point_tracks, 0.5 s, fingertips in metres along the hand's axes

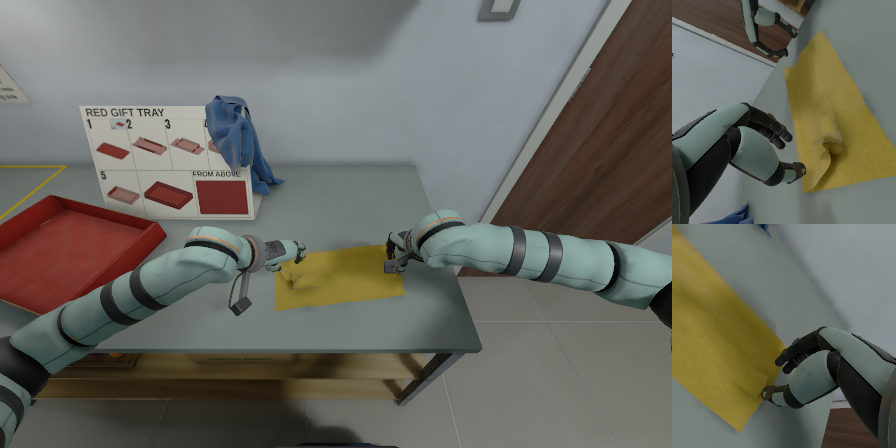R 133 86 574, 1 72 69, -17 -68 71, 28, tips 13 19 105, 18 60 106, 3 59 105. L -106 85 557, -8 40 91, -86 43 -26, 29, tips 12 -19 104, 18 -60 105, 3 -60 105. Base. Head 0 36. Camera 1315, 0 -68 -73
0: (403.8, 222.5, 0.492)
1: (397.9, 270.0, 0.557)
2: (390.8, 253.1, 0.592)
3 thumb: (0.013, 0.019, 0.105)
4 index: (0.018, 0.060, 0.106)
5 middle: (0.003, 0.059, 0.105)
10: (279.7, 244.4, 0.447)
11: (275.8, 267.7, 0.551)
12: (296.4, 257.0, 0.564)
13 thumb: (0.012, -0.019, 0.104)
14 index: (0.018, -0.060, 0.105)
15 middle: (0.003, -0.060, 0.105)
base: (0.000, 0.000, 0.000)
head: (0.001, 0.629)

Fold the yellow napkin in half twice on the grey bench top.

0: (400.2, 213.1, 0.501)
1: (394.8, 260.4, 0.568)
2: (387.8, 244.1, 0.602)
10: (281.6, 232.1, 0.465)
11: (277.7, 264.7, 0.558)
12: (293.8, 249.6, 0.579)
15 middle: (0.003, -0.061, 0.105)
head: (0.003, 0.631)
